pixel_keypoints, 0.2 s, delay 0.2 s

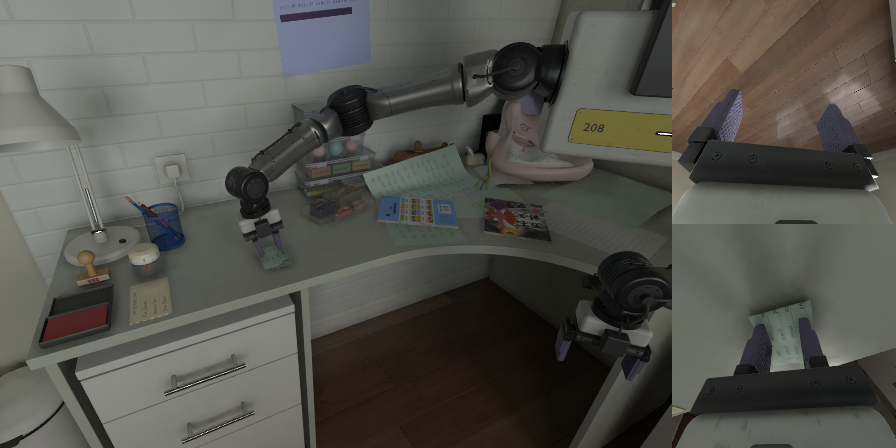R -166 55 903, 18 82 54, 91 -35 23, 36. L 463 240 655, 0 87 49, 92 19 -35, 94. Camera 1263, 0 -87 -49

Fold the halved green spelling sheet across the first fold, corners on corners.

R418472501422540501443528501 L780622500793714500719683500
